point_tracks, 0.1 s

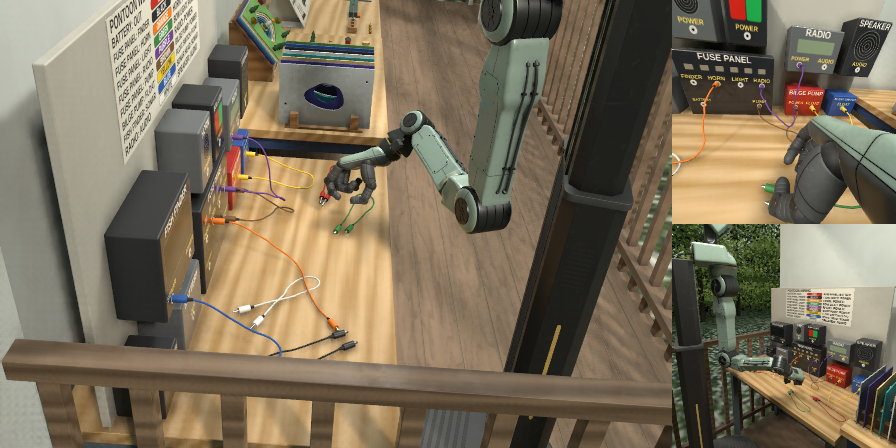R 22 -54 1716, -27 96 10, -90 -29 33, 11, tips 22 35 129, 23 78 131, 8 52 90, -14 48 80. Base. Camera 964, 6 -84 -54
0: (356.8, 156.2, 1.704)
1: (349.4, 203.5, 1.711)
2: (338.3, 200.0, 1.721)
3: (0.022, 0.035, 0.129)
4: (0.023, 0.078, 0.131)
5: (0.008, 0.052, 0.090)
6: (-0.014, 0.048, 0.080)
base: (0.000, 0.000, 0.000)

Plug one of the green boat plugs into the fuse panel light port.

0: (365.4, 160.8, 1.735)
1: (358.8, 207.4, 1.742)
2: (347.7, 204.0, 1.752)
3: (0.022, 0.034, 0.129)
5: (0.008, 0.053, 0.090)
6: (-0.014, 0.049, 0.079)
